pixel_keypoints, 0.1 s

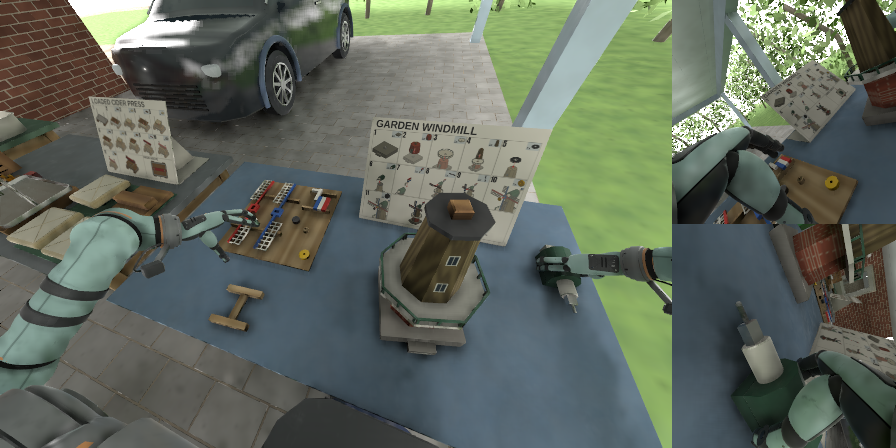R 542 112 544, 20 30 93, -95 -19 27, 57, tips 13 5 104, 18 77 106, 3 74 105. L -212 36 498, 47 51 72, -59 79 -17, 81, tips 13 11 103, 18 -89 104, 4 -90 105. Base. Head 20 36. Camera 551, -8 -65 -75

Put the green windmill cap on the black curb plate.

R765557500738572502704563498t500501500i500495500m500500500 L354478500t500500500i500500500m500500500 B500500500
